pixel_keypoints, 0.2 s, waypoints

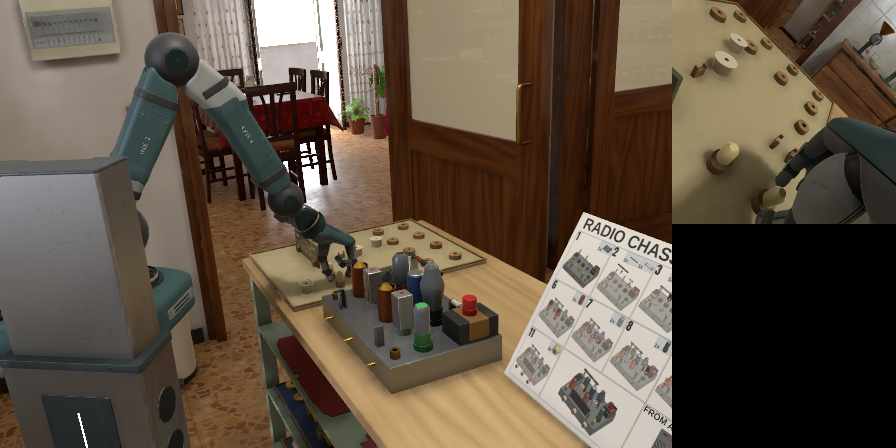R 8 116 1425, 9 94 32, 91 -20 36, 15, tips 15 25 124, 15 68 125, 6 44 75. Base. Camera 1422, -8 -94 -32

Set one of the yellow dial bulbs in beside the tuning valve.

R499500500498575501509571500t500504500i500496500m500500500 B500500500
